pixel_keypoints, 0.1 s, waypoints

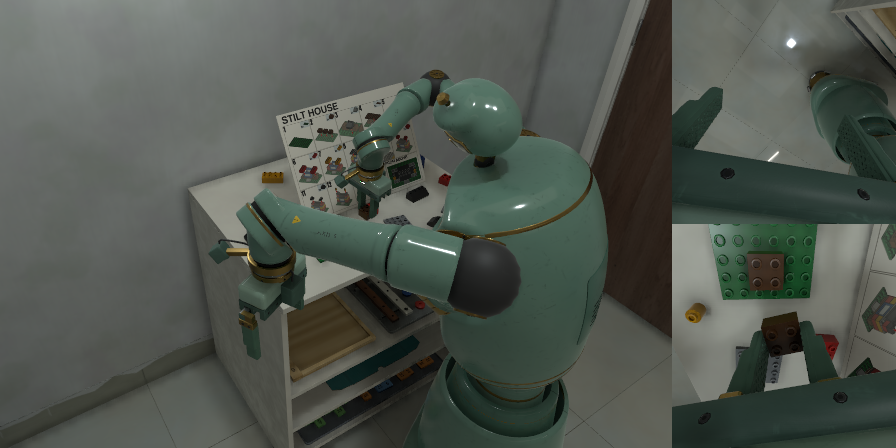R 83 -39 1458, -1 71 70, -70 -51 51, 31. L -95 162 886, -2 79 61, 50 -52 69, 110. Base. Camera 926, 2 -79 -61

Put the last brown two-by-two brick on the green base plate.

R507440470510494479505488470 L436566500462612500416690500 B500500501
